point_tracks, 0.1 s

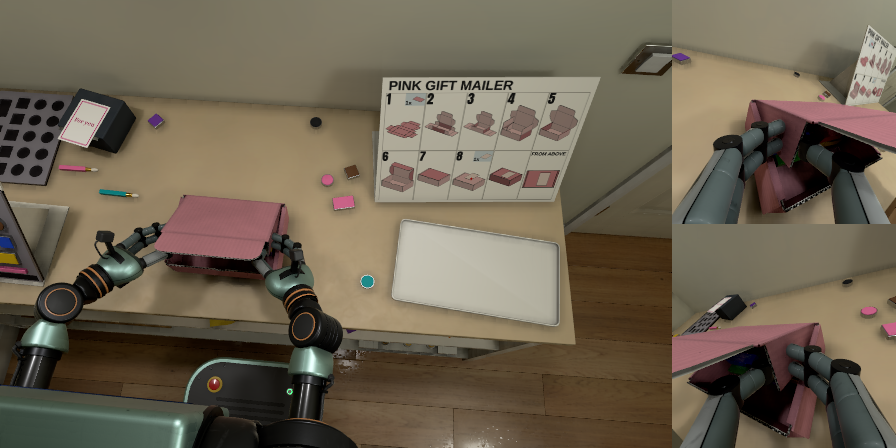R -132 41 935, -42 -60 68, 90 -15 42, 4, tips 0 -10 146, 12 10 146, -12 12 148. L -342 21 942, 56 -51 65, 83 32 -47, 4, tips 0 13 146, 12 -7 147, -12 -8 148. Base. Camera 1004, 0 -34 -94
0: (290.9, 284.0, 0.853)
1: (264.2, 244.2, 0.930)
2: (275.4, 242.2, 0.940)
3: (0.000, -0.010, 0.146)
4: (0.012, 0.010, 0.146)
5: (-0.012, 0.012, 0.148)
10: (115.9, 266.8, 0.864)
11: (171.0, 235.0, 0.936)
12: (163.4, 231.2, 0.947)
13: (0.000, 0.013, 0.146)
14: (0.012, -0.007, 0.147)
15: (-0.012, -0.008, 0.148)
base: (0.000, 0.000, 0.000)

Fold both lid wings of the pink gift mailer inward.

0: (291.0, 283.0, 0.856)
1: (262.6, 244.3, 0.932)
2: (275.7, 241.8, 0.944)
3: (0.000, -0.012, 0.146)
4: (0.012, 0.014, 0.146)
5: (-0.012, 0.015, 0.148)
10: (116.8, 265.5, 0.867)
11: (173.2, 235.2, 0.938)
12: (164.2, 230.5, 0.951)
13: (0.000, 0.016, 0.146)
14: (0.012, -0.010, 0.146)
15: (-0.012, -0.011, 0.148)
